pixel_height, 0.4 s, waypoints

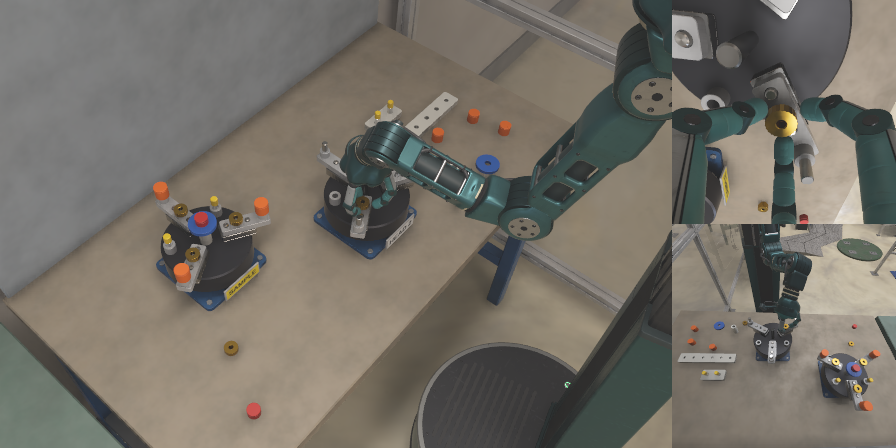R 66 1083 876, 0 100 0, 42 0 -91, 33, tips 0 -25 152, 21 12 152, -21 12 152. Camera 1221, 1 80 60, 100 -1 0

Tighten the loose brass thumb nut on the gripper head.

R363200138500489500501i500500500m500500500
